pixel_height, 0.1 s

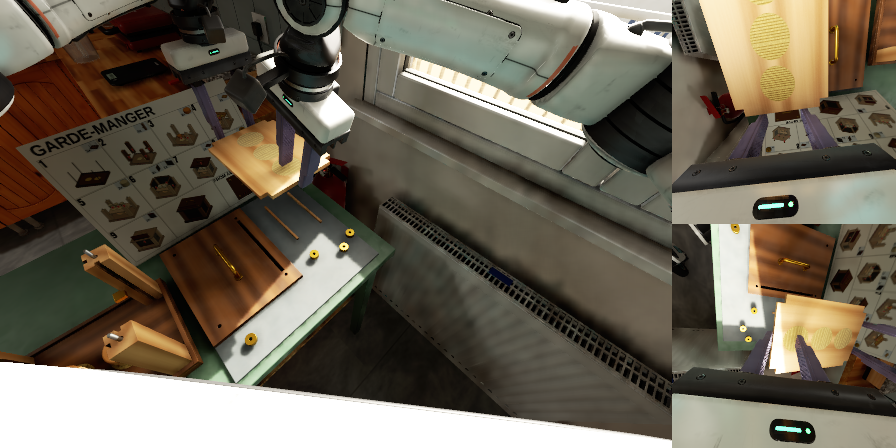R -70 286 338, -21 95 23, -66 -31 69, 44. L -216 306 489, 0 100 -1, -72 0 -69, 61. Base. Head 6 53. Camera 545, 0 80 61, 100 0 0

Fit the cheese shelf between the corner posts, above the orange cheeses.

R292165261503500503498 L238130240498501498500 B491500500 E500500
